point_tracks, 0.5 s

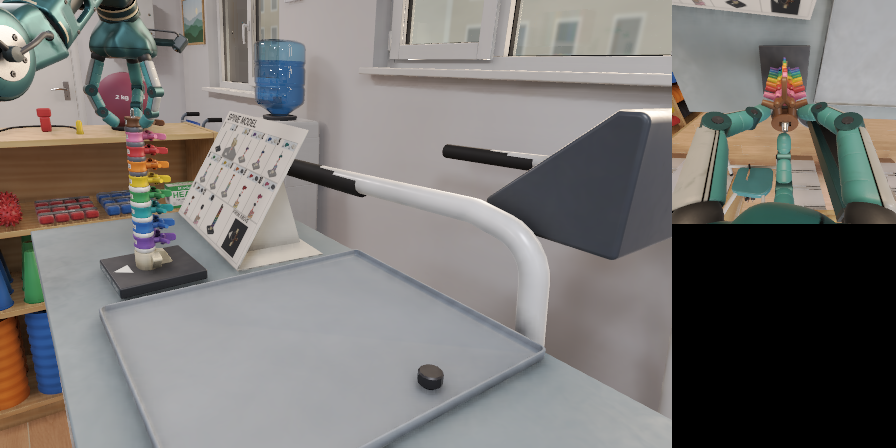R -339 -177 763, -4 95 32, 13 32 -94, 38, tips 0 -27 153, 24 14 152, -23 13 152. Base. Camera 1231, 4 -95 -31
0: (122.4, 38.5, 0.725)
1: (135.2, 114.7, 0.790)
2: (125.2, 118.2, 0.735)
3: (0.000, -0.027, 0.153)
4: (0.024, 0.014, 0.152)
5: (-0.023, 0.013, 0.152)
base: (0.000, 0.000, 0.000)

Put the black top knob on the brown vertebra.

0: (121.2, 30.3, 0.721)
1: (134.1, 107.6, 0.786)
2: (123.9, 110.6, 0.731)
4: (0.024, 0.013, 0.153)
5: (-0.023, 0.014, 0.152)
